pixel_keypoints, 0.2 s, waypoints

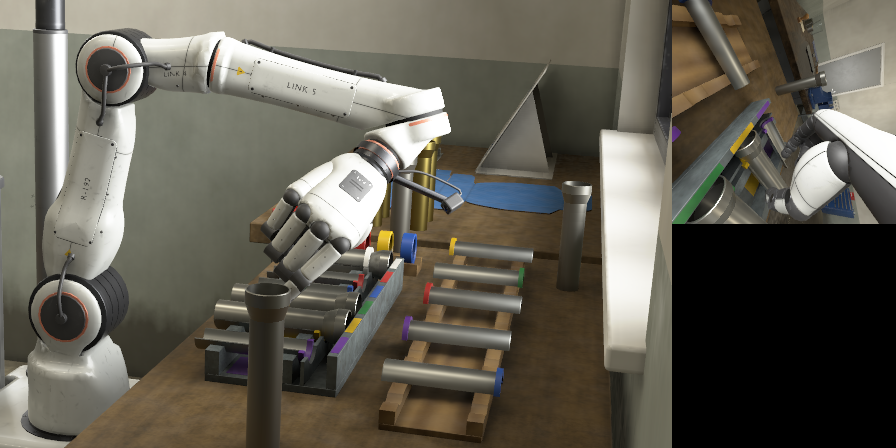R -62 90 1440, -59 75 29, -23 19 -96, 36, tips 21 26 177, 21 106 179, 9 62 105, -14 57 94, -30 55 84. Camera 495, 5 -97 -23

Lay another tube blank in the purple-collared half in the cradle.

R498470490458575492444591493t500500500i500500500m500500500r500500500l501500500
